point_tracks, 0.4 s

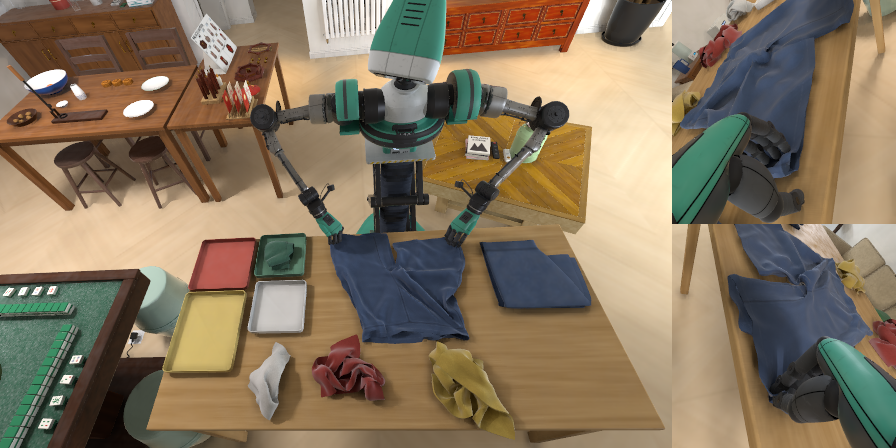R 2 56 1333, 9 61 79, 74 49 -47, 0, tips 13 41 125, 22 50 126, 2 51 126, -13 47 122, -28 49 109. L 471 48 1291, 9 61 79, 77 -55 33, 46, tips 15 -17 124, 21 -77 125, 4 -77 125, -13 -78 121, -28 -80 110. Base. Camera 1108, -9 -61 -79
0: (332.6, 218.4, 1.239)
1: (333.7, 235.3, 1.338)
2: (337.3, 237.8, 1.328)
3: (0.013, 0.041, 0.125)
4: (0.022, 0.050, 0.126)
5: (0.002, 0.051, 0.126)
6: (-0.013, 0.047, 0.122)
7: (-0.028, 0.049, 0.109)
10: (459.7, 216.2, 1.196)
11: (458.6, 230.4, 1.301)
12: (448.0, 239.7, 1.280)
13: (0.015, -0.017, 0.124)
14: (0.021, -0.077, 0.125)
15: (0.004, -0.077, 0.125)
16: (-0.013, -0.078, 0.121)
17: (-0.028, -0.080, 0.110)
base: (0.000, 0.000, 0.000)

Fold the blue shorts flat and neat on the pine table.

3: (0.020, 0.077, 0.106)
4: (0.019, 0.030, 0.116)
5: (0.005, 0.039, 0.120)
10: (459.6, 216.7, 1.198)
11: (458.3, 231.1, 1.303)
12: (448.2, 239.9, 1.283)
13: (0.015, -0.021, 0.124)
14: (0.021, -0.074, 0.125)
15: (0.004, -0.076, 0.125)
16: (-0.013, -0.075, 0.121)
17: (-0.028, -0.079, 0.110)
